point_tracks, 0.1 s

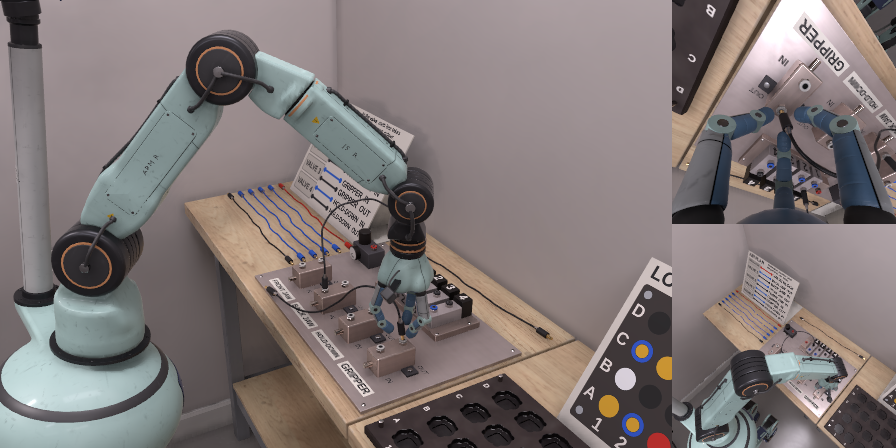R 117 177 1169, -1 89 46, -59 -38 71, 28, tips 0 -21 146, 19 11 147, -19 11 147. Camera 755, -2 -90 -44
0: (405.3, 265.1, 1.114)
1: (410.5, 330.1, 1.152)
2: (392.5, 317.0, 1.186)
3: (0.000, -0.021, 0.146)
4: (0.019, 0.011, 0.147)
5: (-0.019, 0.011, 0.147)

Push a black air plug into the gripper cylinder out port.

0: (403.7, 264.1, 1.117)
1: (410.7, 329.5, 1.153)
2: (392.5, 317.1, 1.187)
4: (0.020, 0.011, 0.147)
5: (-0.020, 0.011, 0.147)
